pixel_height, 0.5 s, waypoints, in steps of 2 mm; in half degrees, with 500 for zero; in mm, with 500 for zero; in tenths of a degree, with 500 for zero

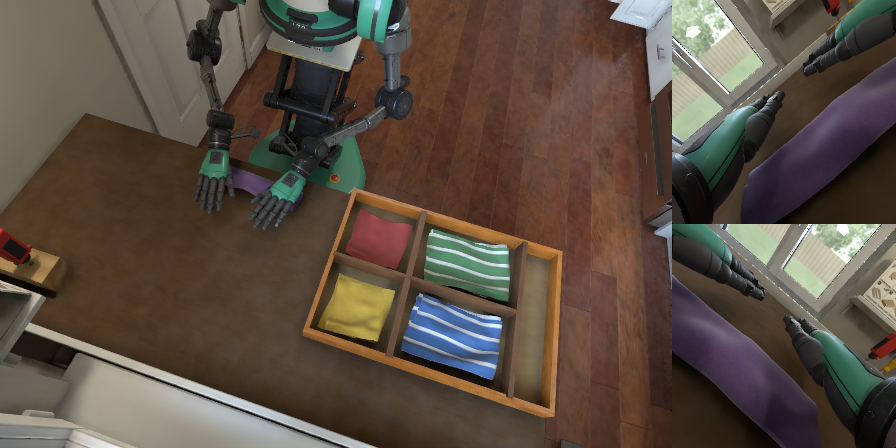R -255 1037 632, 1 89 -46, -4 -46 -89, 30, tips 55 104 74, 26 144 96, 4 153 102, -18 145 97, -40 123 85. L -109 1038 588, -27 89 -37, 47 46 76, 30, tips 56 -104 74, 27 -144 97, 4 -154 102, -18 -145 97, -40 -123 85. Base. Camera 1764, 6 88 47, 100 -7 0

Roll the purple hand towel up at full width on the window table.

R227171390532501486500t500500500i500500500r500500500l500500500 L279188390534499494501t500500500i500500500m500500500r500500500l500500500 B500500500
